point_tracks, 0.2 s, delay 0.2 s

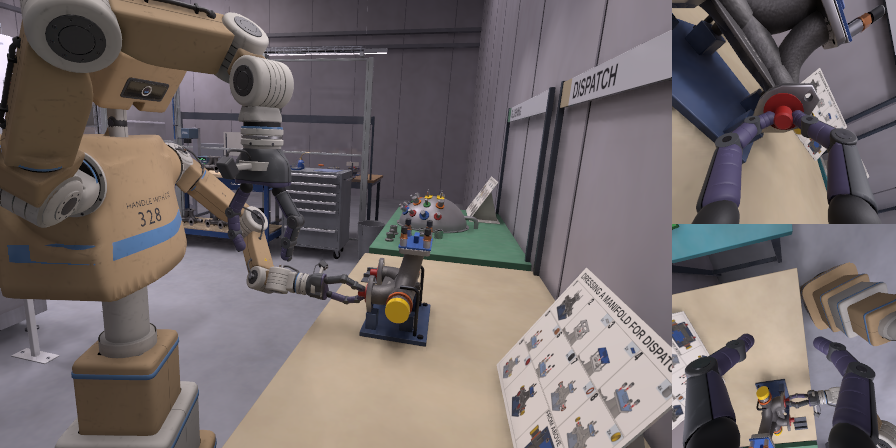R -111 34 612, -4 97 22, -88 -14 46, 70, tips 0 -43 145, 0 43 146. L 65 184 1092, 97 10 -23, -8 -74 -66, 16, tips 0 16 146, 0 -17 147. Base. Camera 523, 4 -98 -22
0: (261.3, 166.0, 0.585)
1: (286.1, 250.6, 0.592)
2: (238.9, 241.0, 0.632)
3: (0.000, -0.043, 0.145)
4: (0.000, 0.043, 0.146)
10: (316.6, 285.0, 1.120)
11: (358.7, 286.8, 1.080)
12: (359.3, 295.2, 1.104)
13: (0.000, 0.016, 0.146)
14: (0.000, -0.017, 0.147)
base: (0.000, 0.000, 0.000)

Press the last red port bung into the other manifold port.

0: (260.8, 165.7, 0.586)
1: (285.5, 250.3, 0.592)
2: (238.3, 240.7, 0.633)
3: (0.000, -0.044, 0.145)
10: (319.2, 285.2, 1.118)
11: (361.6, 288.8, 1.083)
12: (362.0, 293.7, 1.097)
13: (0.000, 0.006, 0.142)
14: (0.000, -0.001, 0.141)
base: (0.000, 0.000, 0.001)
